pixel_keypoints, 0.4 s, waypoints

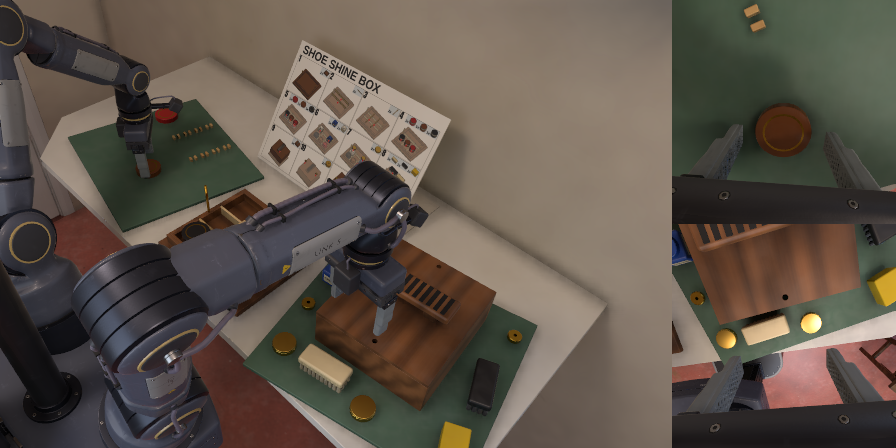R 34 123 869, -6 70 71, 68 55 -49, 80. L -440 -149 1360, -6 70 71, 13 71 -69, 78. Base. Camera 1825, 5 -70 -71

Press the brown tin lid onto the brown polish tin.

R529542500 L303348508 B500500500
